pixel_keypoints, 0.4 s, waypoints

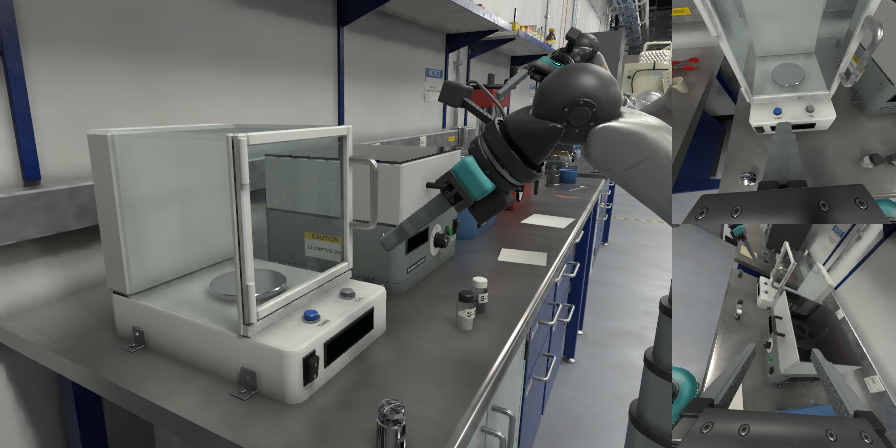R 391 -260 1011, -74 61 -30, -66 -55 52, 80. L 65 18 542, -63 53 57, 54 -23 81, 0. Camera 1238, -1 -97 -24

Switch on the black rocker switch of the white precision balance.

L608587480524674444520687438
